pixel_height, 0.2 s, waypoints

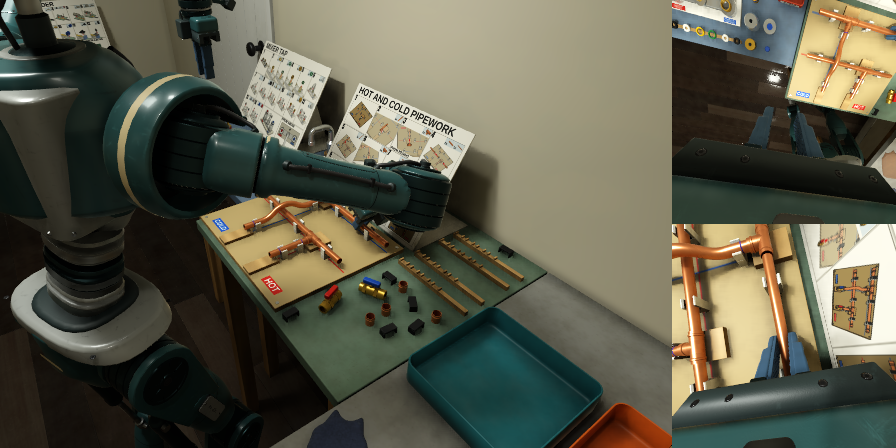R 65 646 920, -30 85 43, 82 0 57, 14. L -296 320 1059, 0 100 0, 57 0 -82, 30. Base. Camera 683, 0 58 82, 100 -1 0

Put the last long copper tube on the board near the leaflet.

R359222037500500500487 L205070363500500500500 B500500500
